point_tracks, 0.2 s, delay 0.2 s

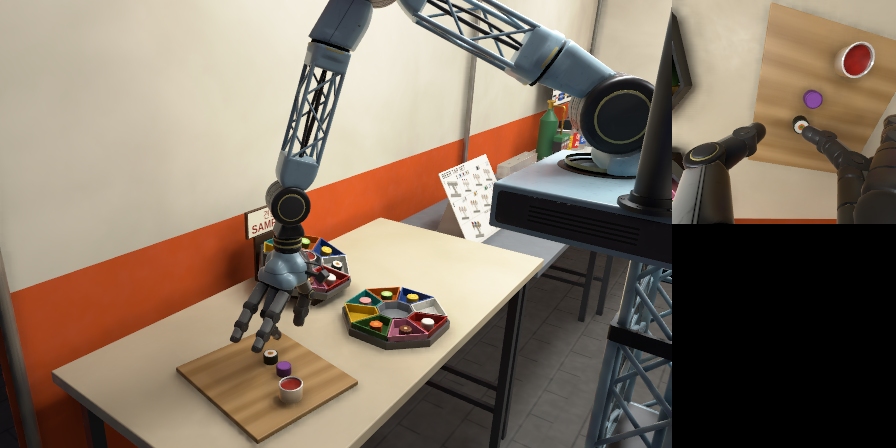R -106 218 1202, -3 95 32, -59 24 -77, 48, tips 0 -37 176, 30 125 157, 0 35 178, -30 124 157. Camera 717, 1 -94 -34
0: (286.6, 272.2, 1.164)
1: (296.8, 316.8, 1.228)
2: (276.1, 328.7, 1.176)
3: (0.000, -0.037, 0.176)
4: (0.030, 0.125, 0.157)
5: (0.000, 0.035, 0.178)
6: (-0.030, 0.124, 0.157)

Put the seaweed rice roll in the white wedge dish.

0: (268.6, 286.9, 1.154)
1: (279.5, 331.1, 1.219)
2: (257.9, 343.7, 1.166)
